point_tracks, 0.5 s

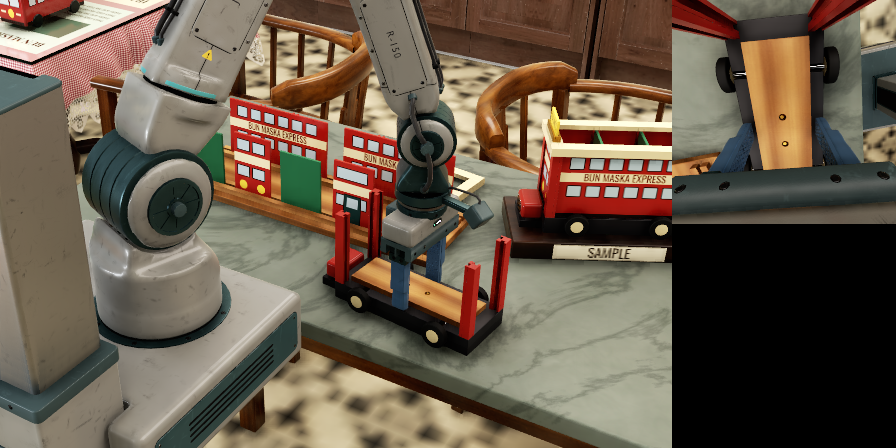R 107 82 1289, -1 86 51, -62 40 -68, 68. Base. Camera 774, 1 -86 -52
0: (420.9, 206.1, 1.227)
1: (434.5, 270.4, 1.319)
2: (397.2, 300.0, 1.260)
base: (0.000, 0.000, 0.000)

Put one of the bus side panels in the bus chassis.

0: (421.5, 195.8, 1.220)
1: (436.1, 260.5, 1.313)
2: (396.6, 291.3, 1.250)
